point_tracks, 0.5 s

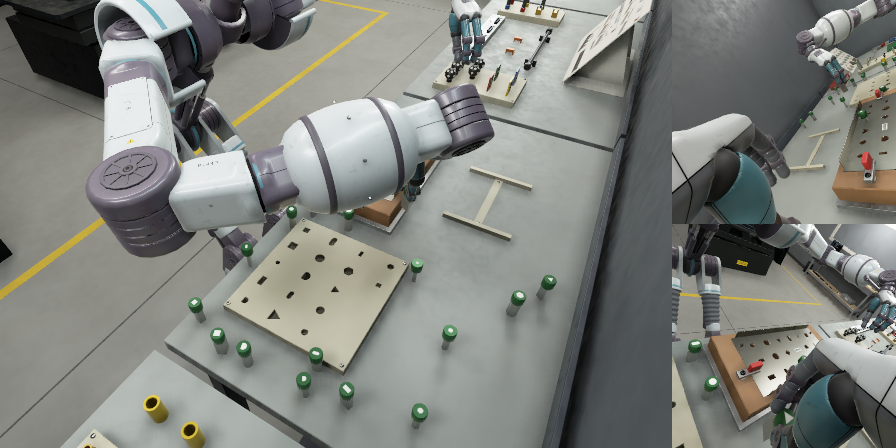R 146 -72 861, 0 70 71, -5 -71 70, 13, tips 21 41 153, 34 73 155, 9 76 154. L 358 -474 1225, 7 93 37, -14 -35 92, 50, tips 21 -23 154, 30 -93 154, 6 -93 154. Base. Camera 1567, 0 -70 -71
0: (417.2, 135.1, 0.775)
1: (410.2, 192.0, 0.849)
2: (407.3, 180.9, 0.872)
3: (0.021, 0.041, 0.153)
4: (0.034, 0.073, 0.155)
5: (0.009, 0.076, 0.154)
10: (463.8, 7.3, 1.181)
11: (457.3, 54.6, 1.257)
12: (467.6, 54.5, 1.192)
13: (0.021, -0.023, 0.154)
14: (0.030, -0.093, 0.154)
15: (0.006, -0.093, 0.154)
base: (0.000, 0.000, 0.000)

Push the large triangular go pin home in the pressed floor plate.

0: (420.0, 93.8, 0.879)
1: (413.2, 145.4, 0.959)
2: (411.5, 140.0, 0.972)
3: (0.023, 0.058, 0.148)
4: (0.032, 0.064, 0.152)
5: (0.009, 0.068, 0.151)
10: (463.7, 7.3, 1.181)
11: (457.3, 54.6, 1.257)
12: (467.5, 54.5, 1.193)
